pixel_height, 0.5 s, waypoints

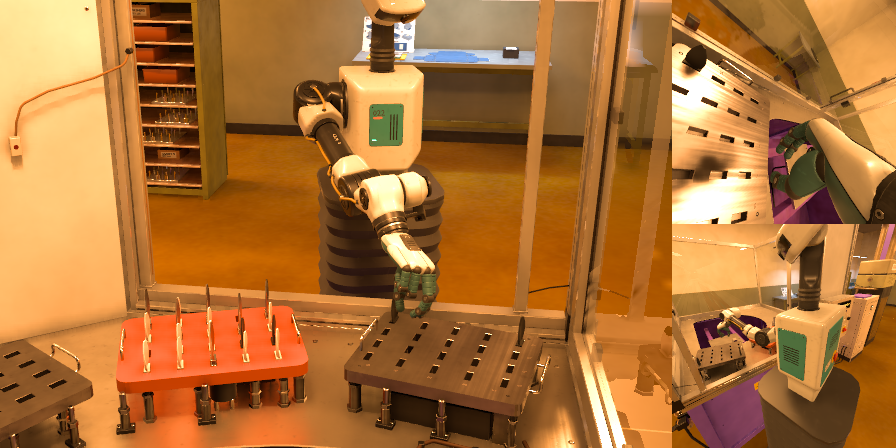R 137 672 1357, -16 96 -24, 68 -8 -73, 26, tips 15 26 124, 24 68 126, 6 67 125, -10 40 66, -21 39 60. Base. Camera 879, 0 35 94, 100 0 0

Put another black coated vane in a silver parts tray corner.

R312295206502443506501t500500500m500500499r500500499l500500500 B500500500
